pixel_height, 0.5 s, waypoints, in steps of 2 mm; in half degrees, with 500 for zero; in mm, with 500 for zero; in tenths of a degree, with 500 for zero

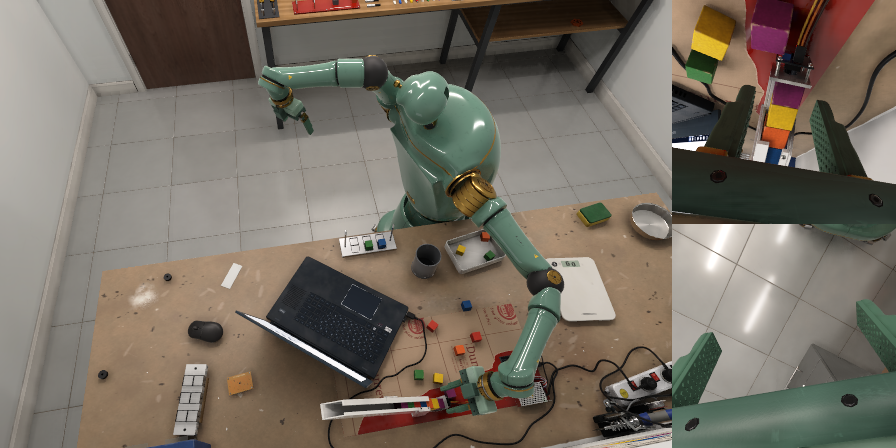R -130 1014 1031, 25 96 13, 76 -12 -64, 110. L 309 1208 191, -61 79 -10, 16 0 -99, 46. Base. Camera 2036, 0 85 53, 100 0 0

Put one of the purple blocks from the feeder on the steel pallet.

R296123511 L439402402500500501500 B500500500
